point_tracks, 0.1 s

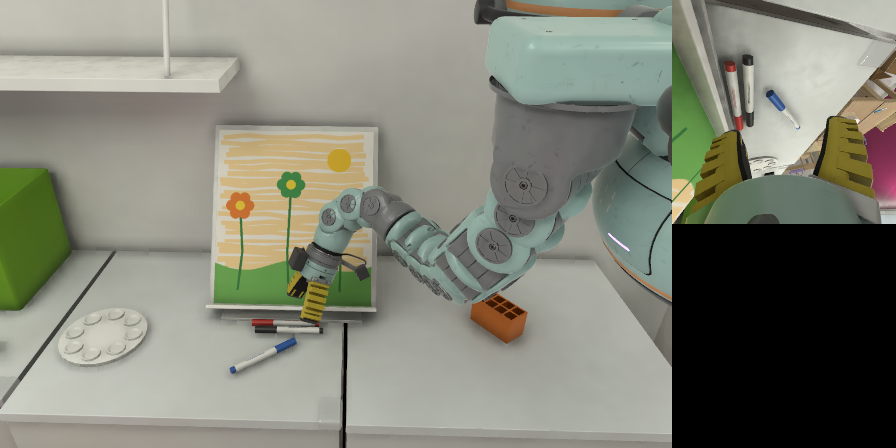R -66 156 1001, -40 90 20, 31 33 -89, 73. Camera 723, 0 -87 -49
0: (325.3, 249.1, 0.977)
1: (294.7, 293.5, 1.042)
2: (307.2, 316.6, 0.959)

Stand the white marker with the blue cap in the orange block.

0: (315.3, 251.7, 0.972)
1: (283.3, 295.6, 1.035)
2: (302.3, 320.4, 0.961)
